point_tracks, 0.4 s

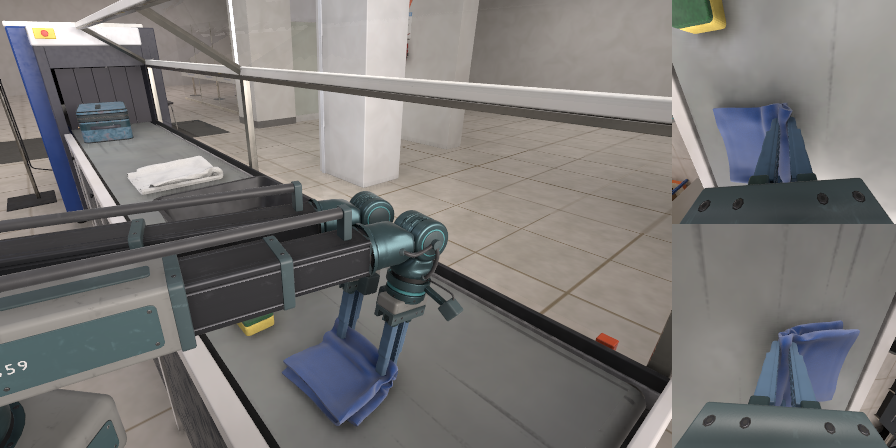R 86 241 648, -17 94 29, -76 6 -65, 12. L 19 204 730, -17 94 29, 76 -6 65, 10. Camera 529, -1 -91 -42
0: (401.0, 302.1, 0.614)
1: (391.7, 361.2, 0.659)
2: (379.0, 366.8, 0.638)
10: (356.7, 272.6, 0.695)
11: (350.7, 326.9, 0.740)
12: (339.2, 330.7, 0.720)

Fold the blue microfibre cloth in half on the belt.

0: (408.8, 299.0, 0.625)
1: (404.2, 354.3, 0.676)
2: (393.3, 360.6, 0.659)
10: (364.1, 270.0, 0.706)
11: (363.0, 321.3, 0.758)
12: (352.8, 326.0, 0.742)
